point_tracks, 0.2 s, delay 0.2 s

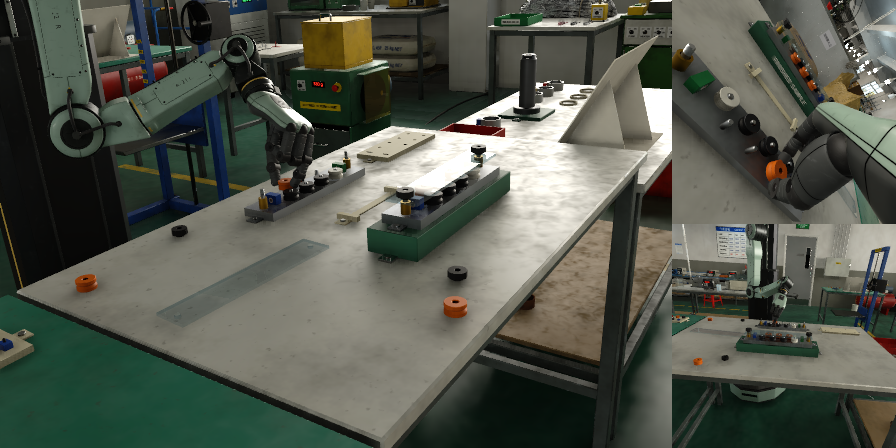R -95 -89 1291, -8 99 8, 81 11 -57, 13, tips 18 33 149, 21 76 150, 8 54 75, -13 52 67. Base. Camera 435, -6 -93 -37
0: (290.3, 114.0, 1.282)
1: (278.9, 176.1, 1.301)
2: (292.0, 177.4, 1.282)
3: (0.018, 0.033, 0.149)
4: (0.021, 0.076, 0.150)
5: (0.008, 0.054, 0.075)
6: (-0.013, 0.052, 0.067)
base: (0.000, 0.000, 0.000)

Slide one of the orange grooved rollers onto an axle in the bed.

0: (291.1, 115.8, 1.284)
1: (282.3, 178.1, 1.299)
2: (290.3, 178.9, 1.288)
3: (0.020, 0.044, 0.147)
4: (0.022, 0.066, 0.148)
